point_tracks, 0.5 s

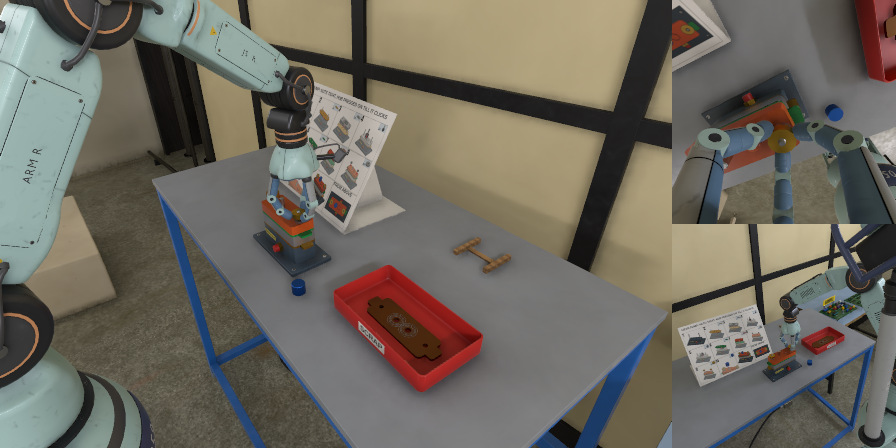R -75 -24 873, 4 85 53, -36 51 -78, 24, tips 0 -21 146, 15 10 145, -19 10 146. Base. Camera 568, -4 -84 -53
0: (292.7, 156.5, 0.810)
1: (302.9, 206.0, 0.890)
2: (293.6, 216.5, 0.856)
3: (0.000, -0.021, 0.146)
4: (0.015, 0.010, 0.145)
5: (-0.019, 0.010, 0.146)
base: (0.000, 0.000, 0.000)

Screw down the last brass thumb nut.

0: (292.6, 156.6, 0.809)
1: (303.9, 205.1, 0.893)
2: (292.4, 217.6, 0.852)
3: (0.000, -0.025, 0.146)
4: (0.021, 0.013, 0.146)
5: (-0.022, 0.012, 0.146)
